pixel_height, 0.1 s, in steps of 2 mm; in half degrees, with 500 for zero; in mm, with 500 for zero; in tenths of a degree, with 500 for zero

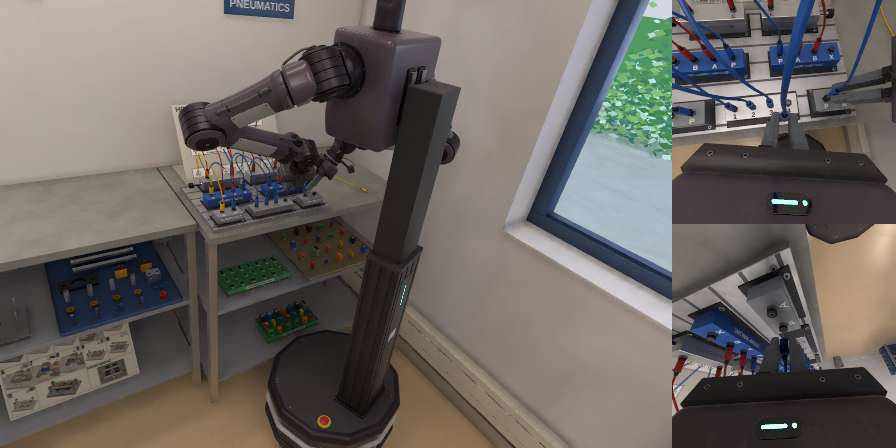R -8 681 1403, -54 82 -18, 31 0 -95, 13. L -72 643 1302, -24 82 52, 91 0 41, 13. Base. Camera 1612, 7 51 86, 99 -14 0

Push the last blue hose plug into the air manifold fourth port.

R308186464500500500494 L288186485500500500487 B500500500
